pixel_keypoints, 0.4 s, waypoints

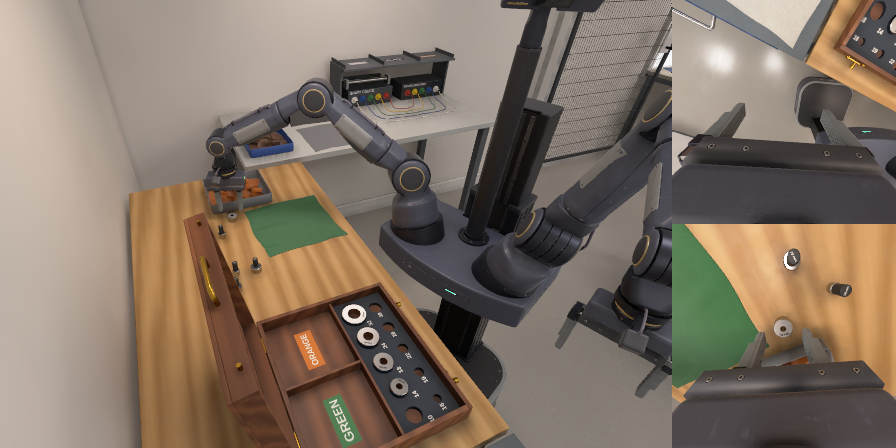R -342 -56 1266, -3 80 59, -100 3 -8, 52. L 426 225 630, -2 80 60, -70 -44 56, 110. Base. Camera 772, 2 -80 -60

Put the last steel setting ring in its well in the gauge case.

R389427501405475501385476501 L797633500 B500500500
